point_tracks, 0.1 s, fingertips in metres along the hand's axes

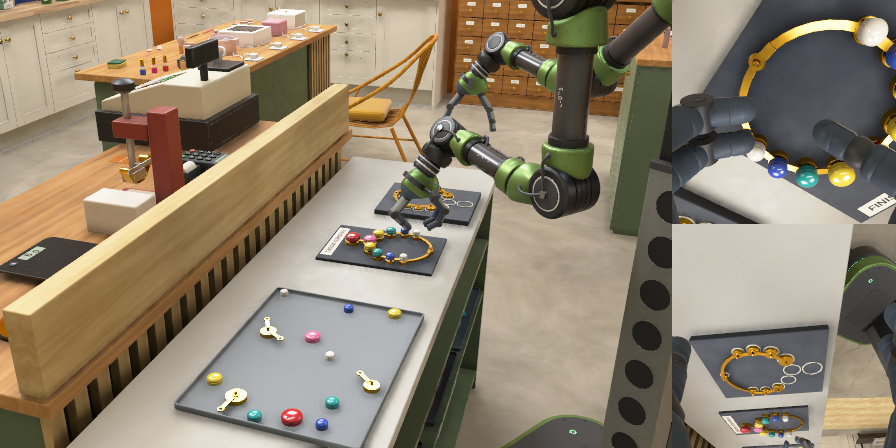R 391 -296 2173, -8 98 17, 95 13 -30, 126, tips 0 -75 146, 12 74 147, -12 74 147. L 196 14 1745, 1 91 41, -96 12 -25, 34, tips 0 26 129, 12 -25 130, -12 -25 130. Base. Camera 1608, 0 -91 -41
0: (471.6, 82.3, 2.153)
1: (442.6, 121.1, 2.195)
2: (491.9, 125.5, 2.151)
3 thumb: (0.000, -0.075, 0.146)
4 index: (0.012, 0.074, 0.147)
5 middle: (-0.012, 0.074, 0.147)
10: (419.0, 181.7, 1.696)
11: (406.4, 230.2, 1.739)
12: (427.7, 227.4, 1.752)
13 thumb: (0.000, 0.026, 0.129)
14 index: (0.012, -0.025, 0.130)
15 middle: (-0.012, -0.025, 0.130)
base: (0.000, 0.000, 0.000)

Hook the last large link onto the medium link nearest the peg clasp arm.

0: (471.5, 82.3, 2.153)
1: (442.6, 121.2, 2.195)
2: (491.8, 125.5, 2.152)
10: (412.2, 190.8, 1.641)
11: (399.6, 241.1, 1.681)
12: (420.3, 237.1, 1.701)
15 middle: (-0.012, -0.026, 0.130)
base: (0.000, 0.000, 0.001)
